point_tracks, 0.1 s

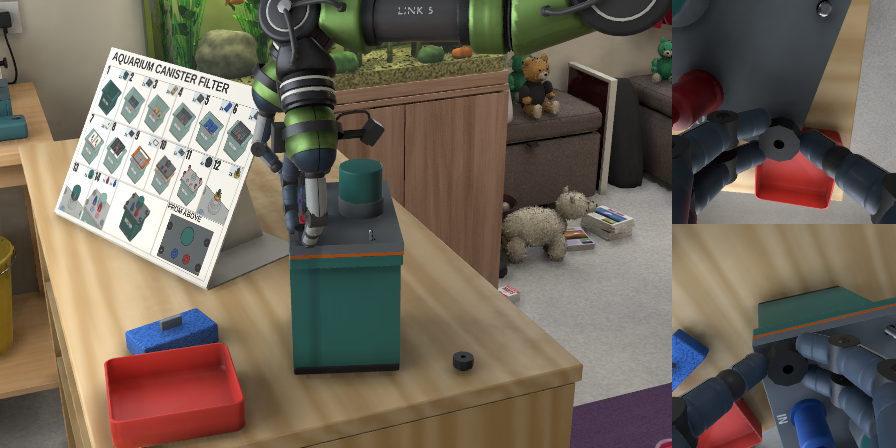R -46 -67 1310, 14 93 34, 99 -11 -10, 18, tips 0 -18 144, 12 16 146, -12 18 146. L -34 5 1147, -5 87 50, 24 49 -84, 18, tips 0 18 143, 12 -17 145, -12 -18 146. Base. Camera 672, -2 -92 -40
0: (285.7, 82.3, 1.269)
1: (285.4, 173.5, 1.312)
2: (314.2, 170.2, 1.308)
3: (0.000, -0.018, 0.144)
4: (0.012, 0.016, 0.146)
5: (-0.012, 0.018, 0.146)
10: (309.0, 131.9, 1.087)
11: (308.9, 235.5, 1.131)
12: (301.7, 219.2, 1.163)
13: (0.000, 0.018, 0.143)
14: (0.012, -0.017, 0.145)
15: (-0.012, -0.018, 0.146)
base: (0.000, 0.000, 0.000)

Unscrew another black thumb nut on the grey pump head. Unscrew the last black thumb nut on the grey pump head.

0: (290.4, 80.8, 1.274)
1: (285.1, 171.0, 1.322)
2: (316.8, 172.1, 1.299)
3: (0.000, -0.024, 0.144)
4: (0.012, 0.024, 0.146)
5: (-0.012, 0.024, 0.146)
10: (305.2, 132.1, 1.084)
11: (303.4, 237.1, 1.127)
12: (304.5, 216.0, 1.166)
13: (0.000, 0.023, 0.144)
14: (0.012, -0.023, 0.146)
15: (-0.012, -0.024, 0.146)
